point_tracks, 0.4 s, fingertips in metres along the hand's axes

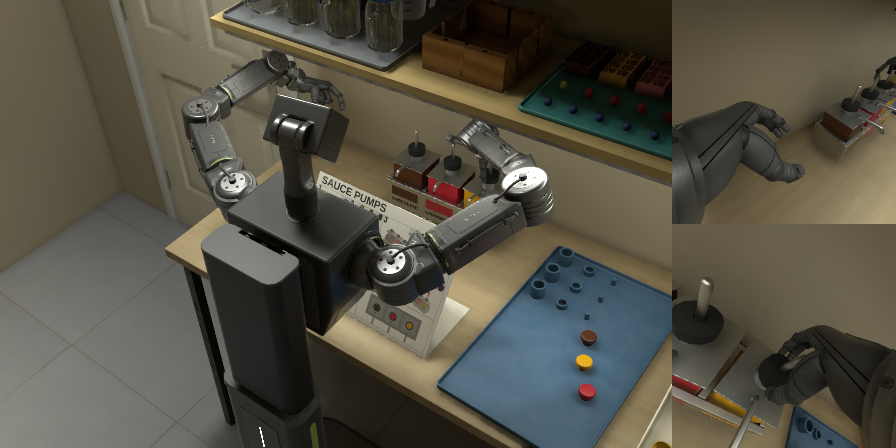R 392 -128 1914, 6 75 66, 68 -52 53, 45, tips 12 11 104, 20 70 105, 5 68 105, -8 35 48, -19 35 44. L -11 -314 2095, 44 89 11, -80 44 -42, 49, tips 13 -8 104, 20 -70 106, 5 -70 106, -8 -34 55, -18 -33 50. Base. Camera 1391, -6 -75 -66
0: (493.2, 133.2, 1.835)
1: (482.2, 178.7, 1.897)
2: (496.8, 166.3, 1.931)
3 thumb: (0.012, 0.011, 0.104)
4 index: (0.020, 0.070, 0.105)
5 middle: (0.005, 0.068, 0.105)
6 ring: (-0.008, 0.035, 0.048)
7 little: (-0.019, 0.035, 0.044)
10: (312.1, 70.0, 2.082)
11: (321.1, 114.3, 2.080)
12: (341.0, 105.0, 2.109)
13 thumb: (0.013, -0.008, 0.104)
14 index: (0.020, -0.070, 0.106)
15 middle: (0.005, -0.070, 0.106)
16 ring: (-0.008, -0.034, 0.055)
17 little: (-0.018, -0.033, 0.050)
base: (0.000, 0.000, 0.000)

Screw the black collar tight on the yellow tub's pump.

0: (493.2, 133.3, 1.835)
1: (481.2, 179.6, 1.895)
2: (497.8, 165.5, 1.934)
3 thumb: (0.012, 0.006, 0.104)
4 index: (0.020, 0.072, 0.105)
5 middle: (0.005, 0.072, 0.105)
6 ring: (-0.008, 0.035, 0.054)
7 little: (-0.017, 0.032, 0.048)
10: (312.0, 70.0, 2.082)
11: (321.1, 114.3, 2.080)
12: (340.9, 105.0, 2.109)
13 thumb: (0.013, -0.008, 0.105)
15 middle: (0.005, -0.070, 0.105)
17 little: (-0.018, -0.032, 0.050)
